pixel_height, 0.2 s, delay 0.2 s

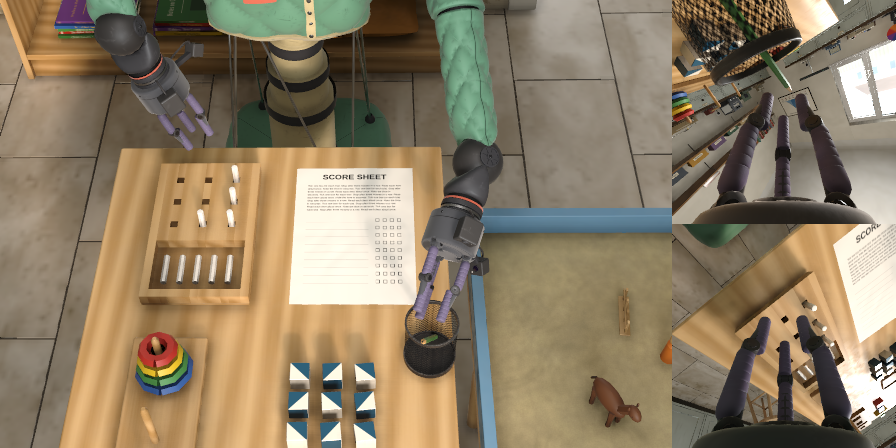R -283 1240 1184, 34 94 -1, 94 -34 -2, 36. L 97 1206 790, -35 31 -89, 93 0 -37, 31. Camera 1357, -2 79 62, 100 3 0

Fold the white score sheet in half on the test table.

R193132117 L433269180503504496509
